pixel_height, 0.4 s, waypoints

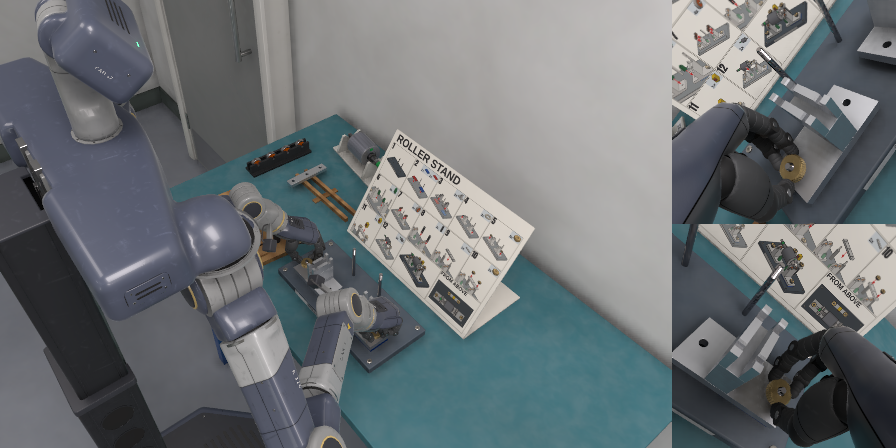R 81 1074 726, 0 100 0, 74 0 67, 13, tips 11 35 123, 27 65 125, 1 60 123, -10 40 60, -21 40 54. L -74 1078 935, 1 100 1, -97 1 -24, 14, tips 8 -36 122, 26 -68 127, 6 -62 124, -10 -43 56, -22 -42 51. Base. Camera 1130, 0 71 70, 100 0 0

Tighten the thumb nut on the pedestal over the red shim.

R372331056500553500487t508514495i495488496m505494498r500501497l500501497 L304261052499501501486t503490497i497512497m500508497r501500500l501501502 B500500500
